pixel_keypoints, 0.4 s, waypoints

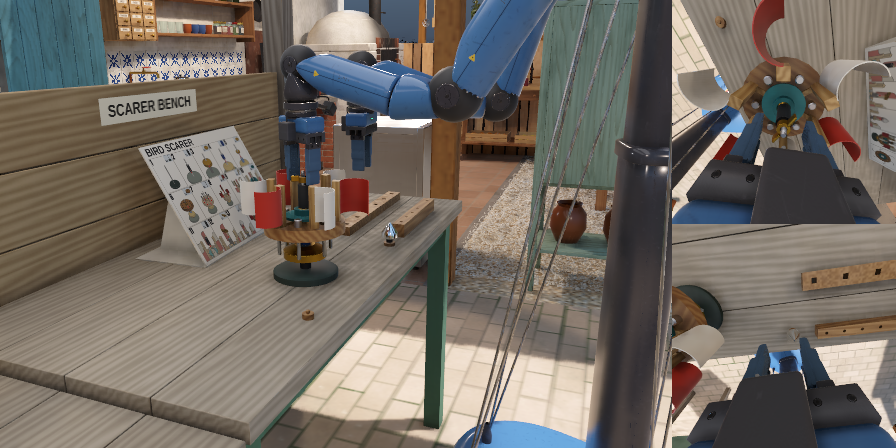R 62 -145 1455, 2 96 28, 34 -27 90, 44. L -68 -98 1252, 2 96 28, -63 -20 75, 57. Base. Camera 464, -2 -96 -27

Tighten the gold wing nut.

L464340500463426486470429515 B500500500
